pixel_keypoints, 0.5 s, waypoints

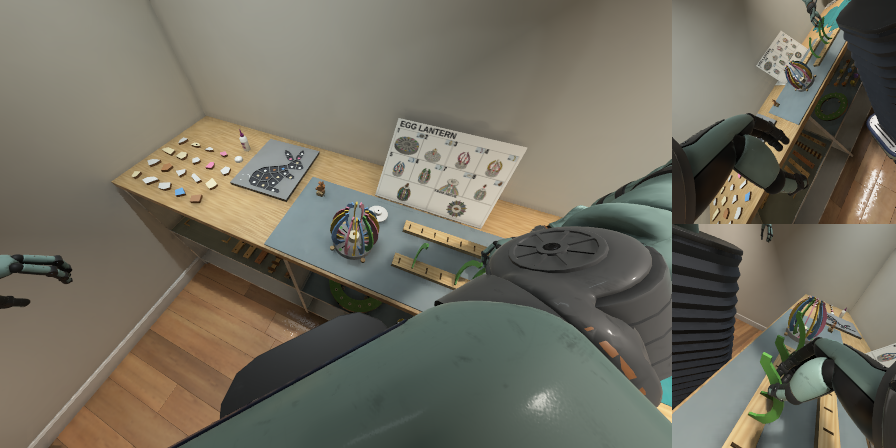R 420 117 599, -22 82 53, -90 -37 21, 8, tips 13 29 105, 17 50 106, 3 50 105. L -497 111 379, 1 57 82, -71 59 -39, 46, tips 12 -10 104, 18 -69 106, 3 -69 106. Base. Head -25 55. Camera 709, 0 -57 -82

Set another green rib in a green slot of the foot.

R683512502658567504650562501t500508499i500492500m500495499 L121550499181619497233575502t500500500i500500500m500500500 B500500500
